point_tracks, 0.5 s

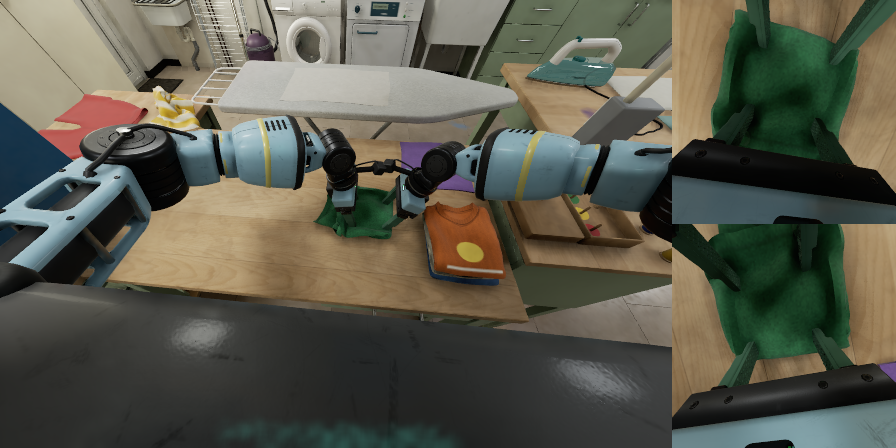R 143 -30 622, -37 46 80, 11 -84 54, 76. L 48 -41 624, 25 49 83, -11 87 -48, 80. Base. Head 6 57. Camera 1329, 0 -54 -84
0: (414.8, 186.4, 0.526)
1: (386.5, 226.7, 0.597)
2: (386.2, 198.6, 0.648)
10: (342.9, 180.1, 0.524)
11: (350.8, 223.9, 0.600)
12: (353.6, 193.7, 0.648)
base: (0.000, 0.000, 0.000)
head: (0.099, 1.001)

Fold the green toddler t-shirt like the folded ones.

0: (411.7, 188.1, 0.524)
1: (388.3, 231.6, 0.590)
2: (380.1, 202.8, 0.641)
10: (340.3, 194.5, 0.502)
11: (352.6, 235.7, 0.582)
12: (347.1, 203.7, 0.630)
